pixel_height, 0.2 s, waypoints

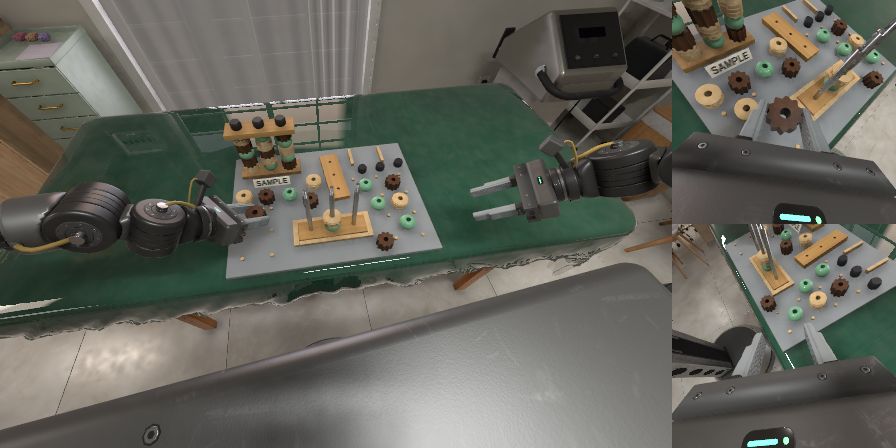R 306 423 322, -75 65 16, 20 0 98, 54. L -187 476 330, 50 64 58, 76 0 -66, 44. Camera 597, 0 84 54, 100 0 0

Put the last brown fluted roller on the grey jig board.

R478203174500501501500 L253228066500499500498
